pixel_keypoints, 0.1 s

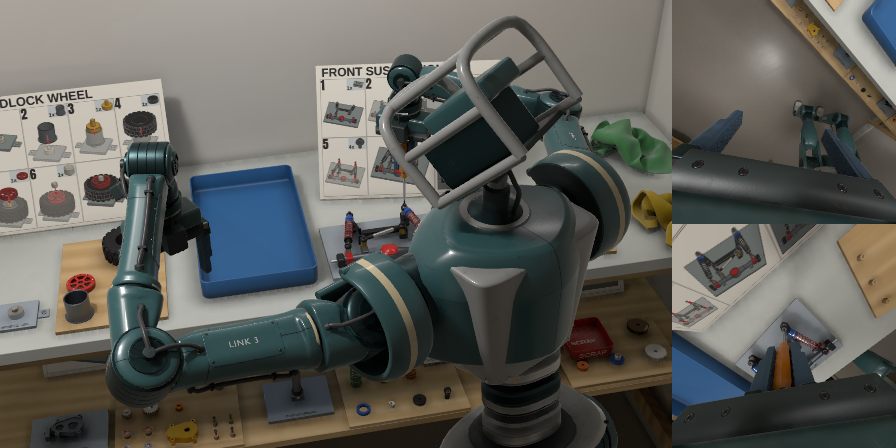R 143 -124 1985, 4 81 58, 92 20 -34, 20. L -251 85 1458, 4 81 58, 79 -38 49, 110. Base. Camera 1213, -3 -81 -58

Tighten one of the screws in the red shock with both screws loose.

R567334501562405502572415498 L325486500 B500500500
